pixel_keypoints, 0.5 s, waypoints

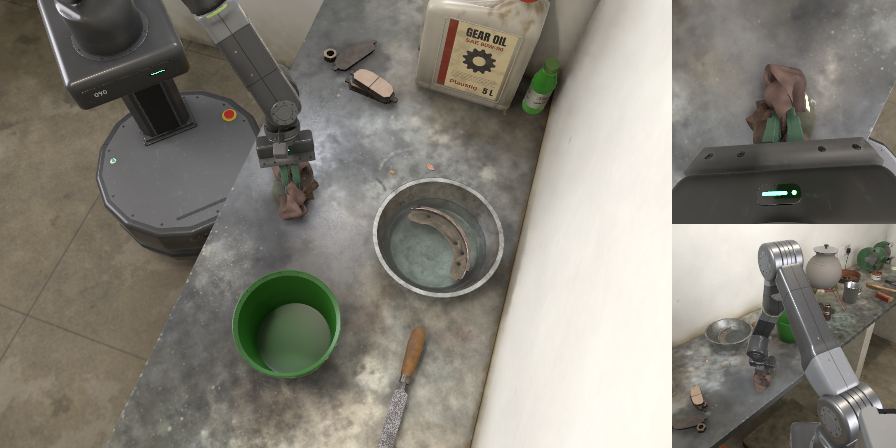R -91 -76 1140, 9 77 63, -99 15 -5, 8. Camera 1738, -3 -42 -91

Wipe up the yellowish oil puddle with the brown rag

R433361509448433508438436508
